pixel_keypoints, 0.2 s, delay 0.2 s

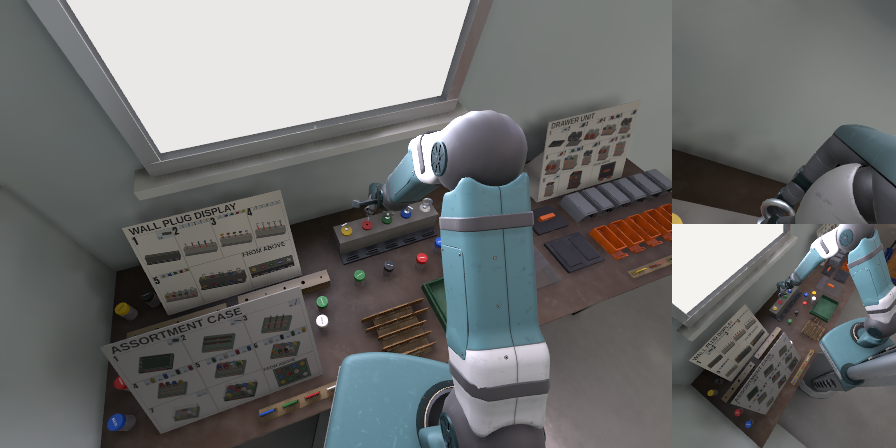R 105 -43 938, -15 57 81, 8 -81 58, 0, tips 15 37 125, 16 52 126, 7 45 64. Base. Camera 910, 0 -58 -82

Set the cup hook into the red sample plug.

R542442507532484507532476507t501508498i501493498m500500500 B500500500
